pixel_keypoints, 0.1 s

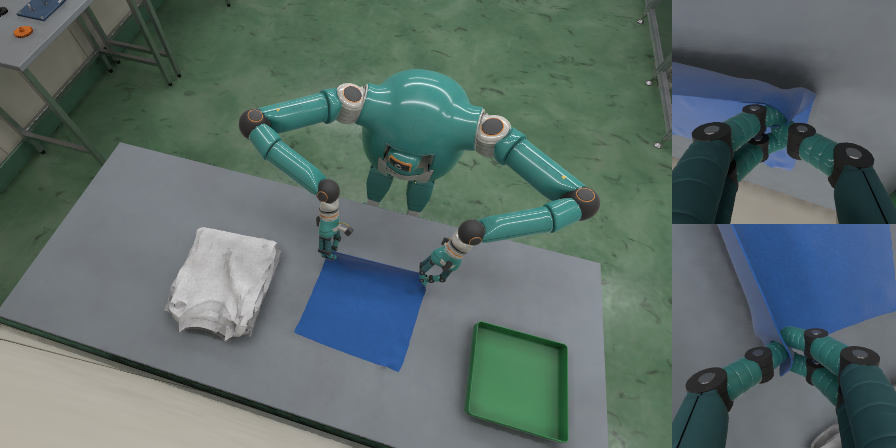R -14 98 1229, 4 83 56, -51 50 -70, 0, tips 0 -5 143, 12 5 145, -12 6 145. L 285 177 1190, -38 66 65, 90 43 10, 0, tips 0 -1 142, 12 -3 146, -12 -1 144. Base. Camera 1218, 1 -47 -88

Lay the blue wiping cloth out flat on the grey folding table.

R494496522497538522494543523t500512493i500492496m500490496 L608544522591580522585575523t500492495i500510495m500507497 B500500500
